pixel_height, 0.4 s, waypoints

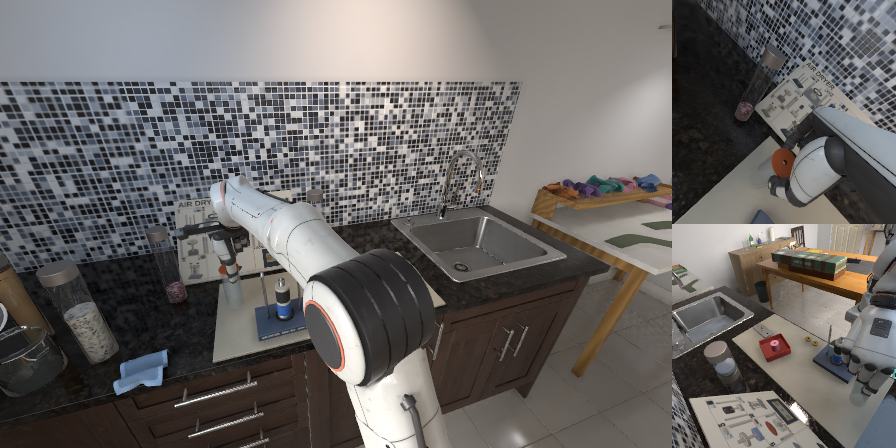R -301 476 634, 0 100 0, -56 -1 83, 25, tips 22 33 176, 22 98 178, 9 62 91, -14 59 81, -30 58 73. Camera 618, 0 46 89, 100 0 0

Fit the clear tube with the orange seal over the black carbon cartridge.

R226253196500500499485t501514497i501488497m500501500r499501499l500500499
